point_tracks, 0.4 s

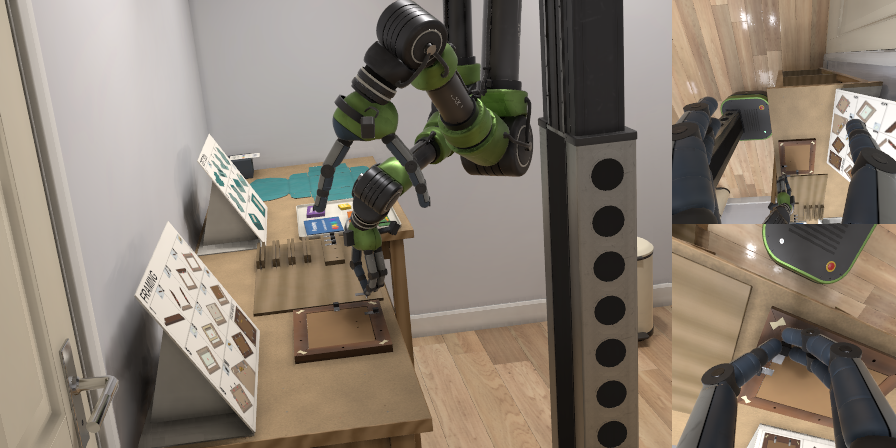R 69 132 1820, 10 95 29, 52 19 -83, 3, tips 0 -11 145, 12 7 145, -12 12 146. L 51 -36 1214, 9 96 26, -99 6 10, 126, tips 0 75 145, 12 -74 147, -12 -74 147. Base. Camera 1502, -11 -95 -28
0: (362.4, 231.5, 1.785)
1: (364.6, 283.7, 1.829)
2: (370.5, 286.4, 1.810)
3: (0.000, -0.011, 0.145)
4: (0.012, 0.007, 0.145)
5: (-0.012, 0.012, 0.146)
10: (364.1, 113.7, 1.183)
11: (319.8, 201.0, 1.221)
12: (422.3, 194.3, 1.206)
13: (0.000, 0.075, 0.145)
14: (0.012, -0.074, 0.147)
15: (-0.012, -0.074, 0.147)
base: (0.000, 0.000, 0.000)

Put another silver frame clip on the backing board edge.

0: (371.5, 245.2, 1.694)
1: (374.6, 300.1, 1.736)
2: (380.2, 302.6, 1.719)
3: (0.000, -0.008, 0.144)
5: (-0.012, 0.007, 0.145)
